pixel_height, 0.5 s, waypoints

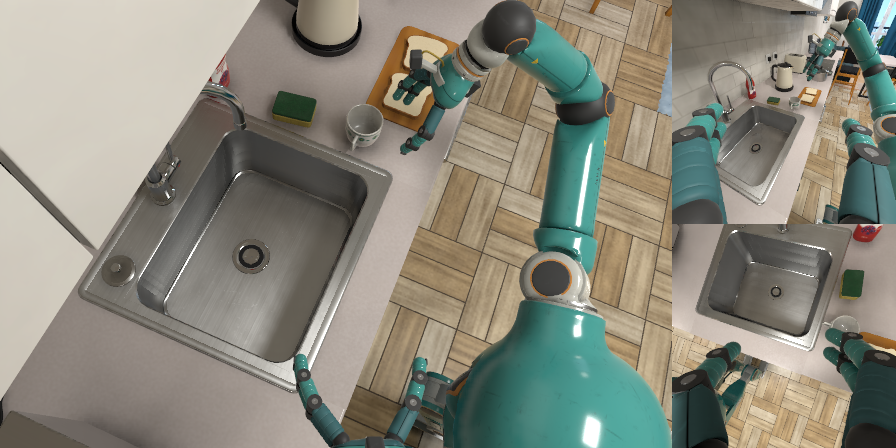R 180 781 531, -45 89 -8, 3 10 99, 94, tips 0 -58 146, 12 53 147, -12 53 147. L 81 679 95, -3 27 96, 100 3 2, 126, tips 0 75 145, 12 -74 147, -12 -74 147. Camera 1102, 7 92 39, 100 -8 0

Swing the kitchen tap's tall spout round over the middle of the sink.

R333109303504508521481t500508500i500490500m500490500 L359369423500500500500
